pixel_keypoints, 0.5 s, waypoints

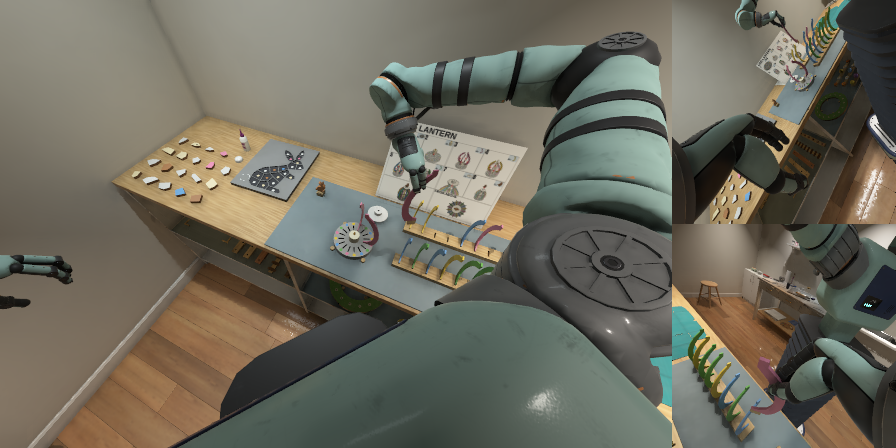R 190 -88 504, 42 57 70, -8 79 -60, 1, tips 12 30 105, 18 42 105, 4 46 105. L -497 111 380, 1 57 82, -71 59 -39, 46, tips 12 -10 104, 18 -69 106, 3 -69 106. Base. Head -25 55. Camera 710, 0 -57 -82

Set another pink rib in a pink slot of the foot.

R524401420535445473539451484t501505498i500500500m500498499 L121550500182619498232576503t500500500i500500500m500500500
